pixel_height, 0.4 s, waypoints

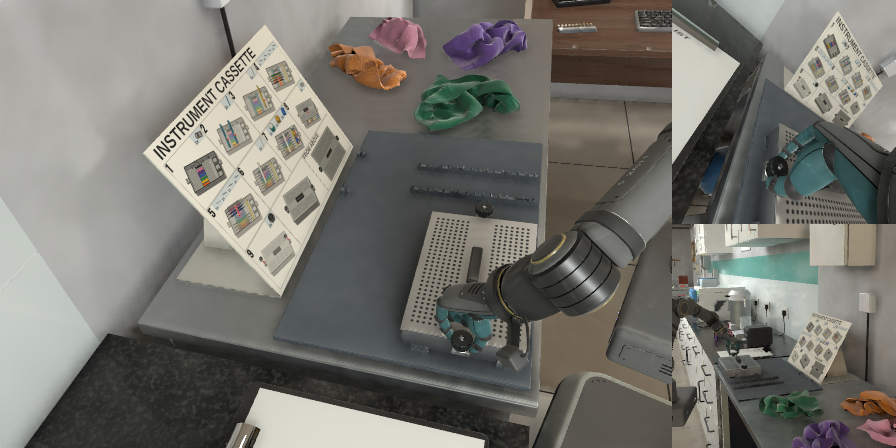R 99 582 407, 0 100 0, -71 0 70, 12, tips 11 21 104, 14 54 105, 6 37 52. Base. Camera 642, -7 67 74, 99 11 0

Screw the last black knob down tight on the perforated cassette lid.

R459338061500505500488t506519494i502484495m500500500 B500500500
